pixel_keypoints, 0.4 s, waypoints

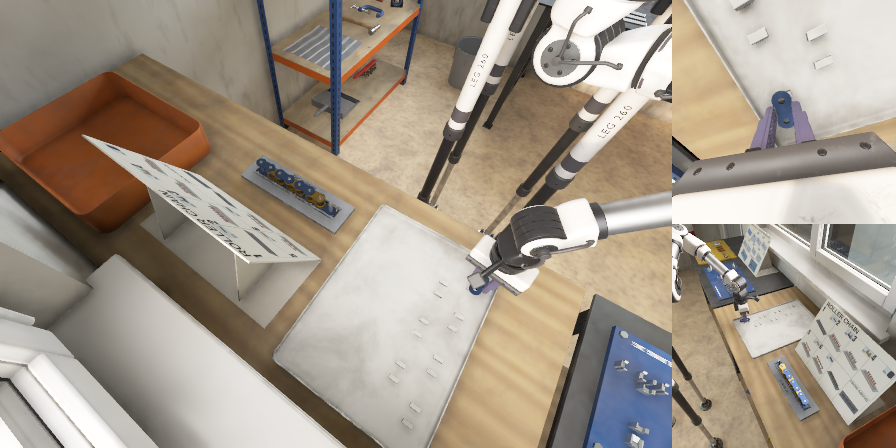R 313 127 680, 0 52 86, -72 -59 36, 23. Base. Camera 1473, 0 -51 -86

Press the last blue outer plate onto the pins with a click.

R673542466650584477642574466 B500500500
